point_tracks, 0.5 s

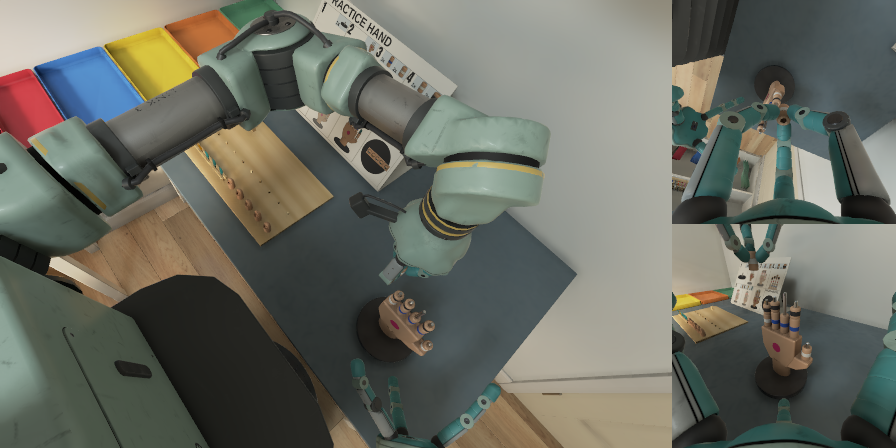R 119 224 496, 16 -87 47, 79 40 46, 142, tips 0 -109 127, 96 55 129, -96 55 129. L 98 61 474, -12 46 88, -19 -88 44, 11, tips 0 13 146, 12 -7 146, -12 -6 146. Base. Camera 690, 11 -46 -88
0: (408.0, 463.2, 0.439)
1: (373.3, 357.4, 0.459)
2: (445.3, 377.6, 0.534)
3: (0.000, -0.109, 0.127)
4: (0.096, 0.055, 0.129)
5: (-0.096, 0.055, 0.129)
10: (433.1, 227.9, 0.369)
11: (398.6, 254.8, 0.481)
12: (404.4, 274.5, 0.467)
13: (0.000, 0.013, 0.146)
14: (0.012, -0.007, 0.146)
15: (-0.012, -0.006, 0.146)
base: (0.000, 0.000, 0.000)

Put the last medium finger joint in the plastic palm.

0: (407.9, 463.1, 0.439)
1: (373.1, 357.2, 0.459)
2: (445.3, 377.5, 0.534)
4: (0.095, 0.055, 0.129)
5: (-0.095, 0.055, 0.129)
10: (473.3, 273.1, 0.356)
11: (429.9, 293.8, 0.466)
12: (434.4, 307.5, 0.457)
13: (0.000, 0.003, 0.141)
14: (0.000, -0.001, 0.139)
15: (0.001, 0.003, 0.138)
